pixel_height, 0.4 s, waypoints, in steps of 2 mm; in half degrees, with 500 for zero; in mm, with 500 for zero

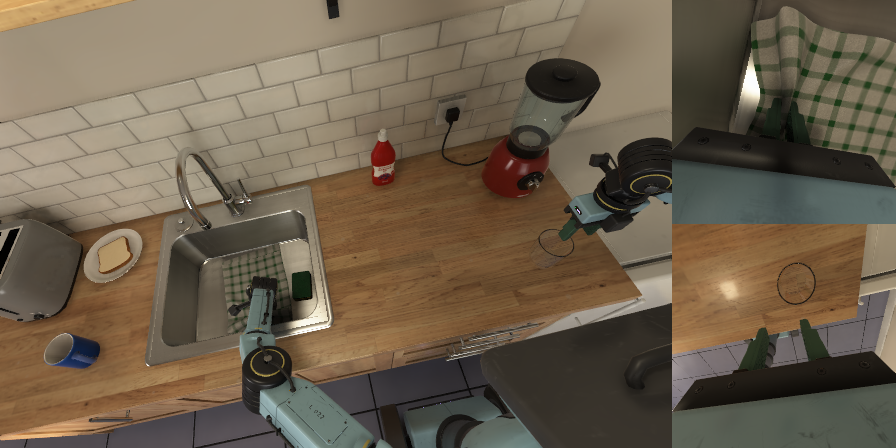R 440 643 336, 0 100 1, 98 0 18, 44. L -385 1008 279, -36 93 -11, -25 2 97, 10. Camera 1773, -11 85 52, 99 13 0

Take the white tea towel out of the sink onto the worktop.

R577231565 L255311407500500500495
